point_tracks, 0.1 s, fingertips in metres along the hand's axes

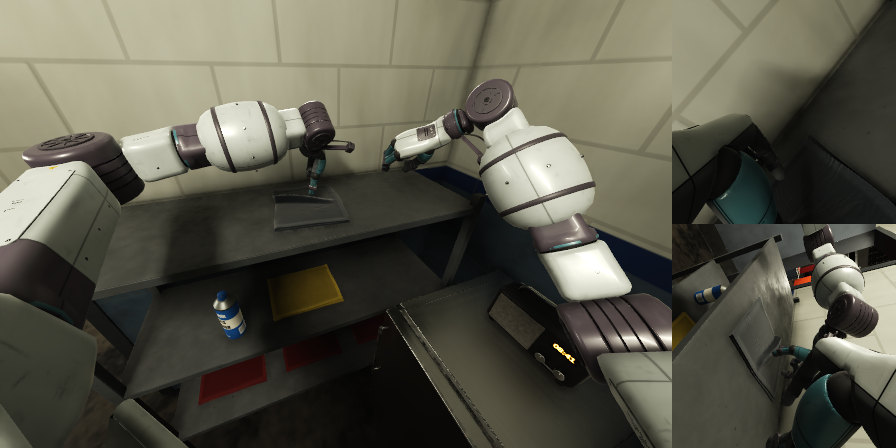R 178 -166 655, -13 24 96, -99 -1 -13, 23, tips 21 28 153, 22 88 155, 9 54 93. L -82 -139 781, -21 78 59, 6 61 -79, 37, tips 21 -15 153, 22 -92 155, 8 -54 93. Head 25 33. Camera 1562, 0 -84 -54
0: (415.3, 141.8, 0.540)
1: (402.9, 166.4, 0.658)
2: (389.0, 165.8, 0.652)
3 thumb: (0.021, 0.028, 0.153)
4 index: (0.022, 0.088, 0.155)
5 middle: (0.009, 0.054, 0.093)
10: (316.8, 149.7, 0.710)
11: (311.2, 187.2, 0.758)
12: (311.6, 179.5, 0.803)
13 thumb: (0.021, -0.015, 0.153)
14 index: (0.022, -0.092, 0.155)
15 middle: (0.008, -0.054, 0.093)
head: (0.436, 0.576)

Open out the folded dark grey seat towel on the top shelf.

0: (415.3, 141.7, 0.539)
1: (402.9, 166.3, 0.657)
2: (389.0, 165.8, 0.652)
3 thumb: (0.022, 0.028, 0.154)
4 index: (0.022, 0.087, 0.155)
10: (319.5, 149.3, 0.721)
11: (311.8, 184.7, 0.777)
12: (314.0, 178.5, 0.813)
13 thumb: (0.021, -0.025, 0.153)
14 index: (0.022, -0.088, 0.155)
